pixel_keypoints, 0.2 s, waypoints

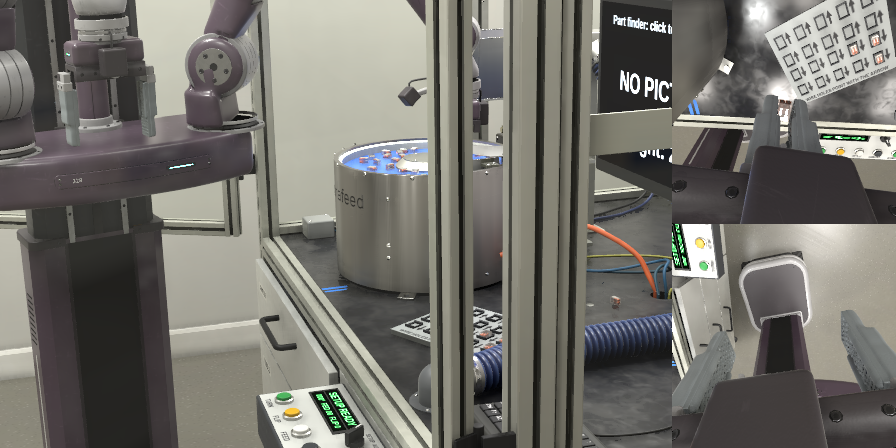R -302 -125 1507, 4 96 27, -88 16 -46, 94. L 202 -87 1848, 2 96 28, 11 27 -96, 12. Base. Camera 673, -4 -96 -27

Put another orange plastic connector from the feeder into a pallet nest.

R268227500316353500235368500 L639337482642448483636443480 B500500500
